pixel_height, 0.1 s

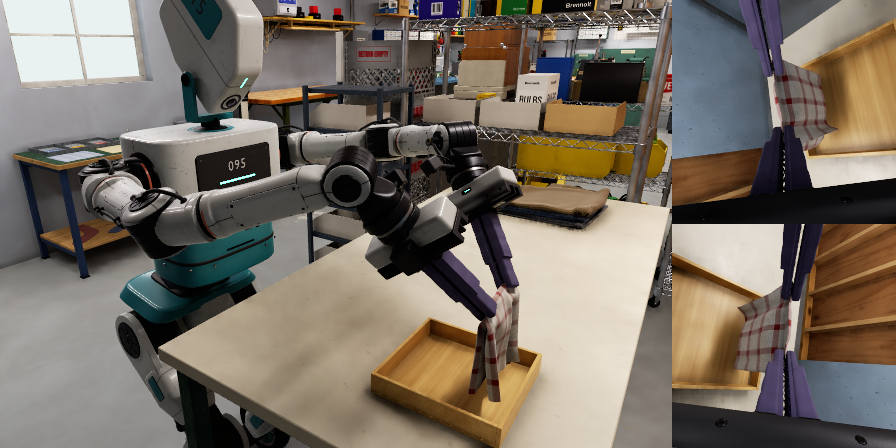R 194 330 572, 69 72 2, 64 -61 -47, 3. L 253 333 654, 19 72 -67, -64 61 47, 3. Base. Camera 499, -1 34 94, 100 2 0

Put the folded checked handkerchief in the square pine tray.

R489315157498500498502 L511288155499500498502 B500500500
